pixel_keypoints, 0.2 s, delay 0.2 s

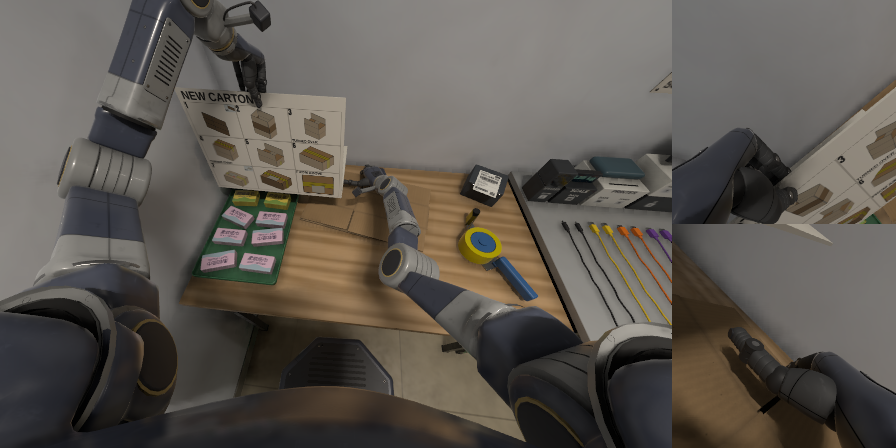R 122 -155 908, -7 26 96, -19 -95 24, 36, tips 107 56 66, 21 107 124, 4 106 125, -13 107 122, -29 104 102. L -183 -304 545, 0 60 80, -21 78 -59, 0, tips 15 -35 124, 21 -47 125, 4 -46 124, -12 -47 122, -27 -49 110. Base. Head 3 56. Camera 1434, 0 -55 -83

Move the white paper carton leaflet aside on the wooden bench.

R536435466531463472528447469t499501501i500491503m500499500r500499500l501501501 L408219498422316494426308502t504463480i497525486m501513491r500501499l500500500 B500500500
